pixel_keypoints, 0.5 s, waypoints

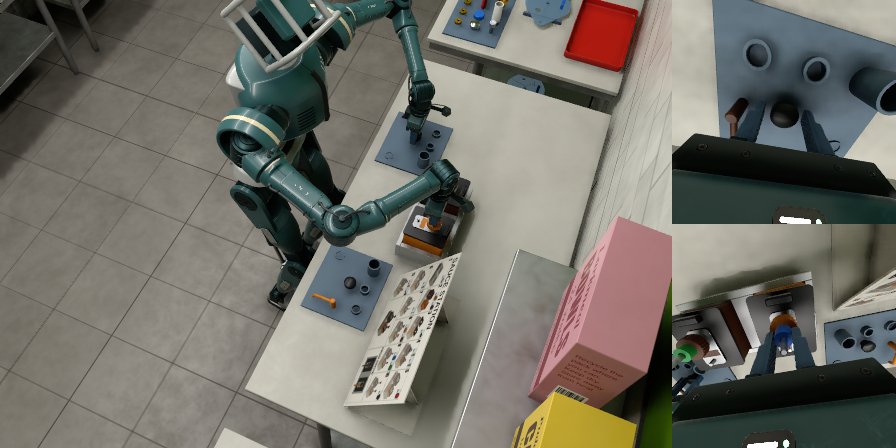R 277 -19 1752, 2 51 86, -40 79 -46, 23. L 269 -301 2094, 1 51 86, -40 79 -47, 51. Base. Camera 1679, -2 -51 -86

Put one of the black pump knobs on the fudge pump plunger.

R602453500600477502593500498 L582330500578369506580362495
